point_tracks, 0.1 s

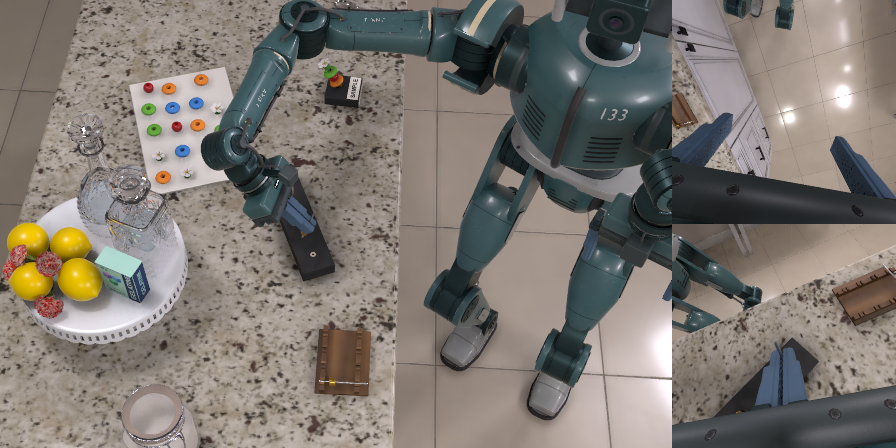R -50 0 1705, 61 58 54, -26 79 -55, 2. L 406 64 1379, 0 56 83, 84 45 -30, 110. Base. Camera 1526, 0 -56 -83
0: (260.1, 181.0, 1.640)
1: (307.3, 218.2, 1.711)
2: (303.8, 228.2, 1.699)
10: (651.2, 220.2, 1.280)
11: (672.4, 291.5, 1.359)
12: (585.2, 247.8, 1.399)
base: (0.000, 0.000, 0.000)

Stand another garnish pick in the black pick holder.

0: (250.1, 172.0, 1.669)
1: (303.4, 207.6, 1.727)
2: (299.9, 216.7, 1.717)
10: (651.2, 220.3, 1.280)
11: (672.4, 291.6, 1.359)
12: (585.2, 247.9, 1.399)
